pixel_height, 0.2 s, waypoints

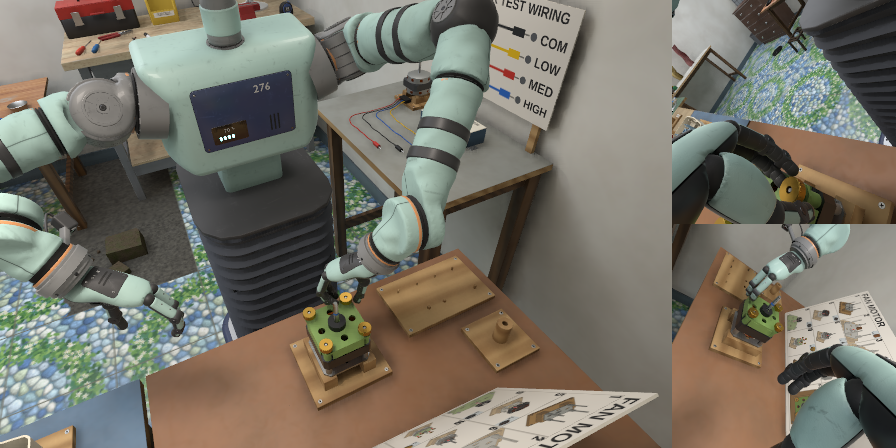R -274 452 324, 0 100 0, 100 0 -8, 65, tips 12 1 104, 20 78 105, 5 79 105. L -10 542 430, 1 100 0, 100 -1 -5, 23, tips 13 -21 105, 20 -58 105, 5 -57 105. Base. Camera 664, -3 66 75, 100 5 0

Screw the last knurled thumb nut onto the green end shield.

R147323212499501500501t500500500i500501500m500500500 L344296123500402501504t500503500i500498500m500499500 B500500500
